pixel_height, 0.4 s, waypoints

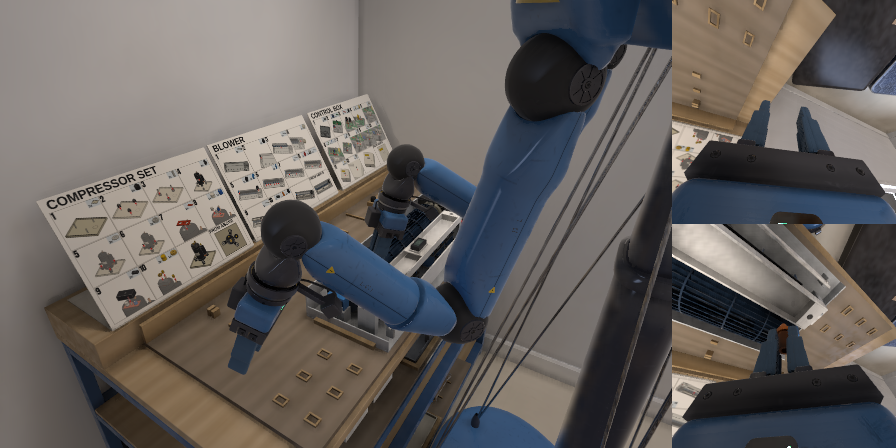R 79 497 792, -25 97 -5, 19 0 -98, 14. L -142 452 462, -37 93 3, -23 -6 -97, 39. Base. Camera 666, -1 46 89, 100 2 0

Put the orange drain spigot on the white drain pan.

R373275153500490500486 L246351215 B500501500
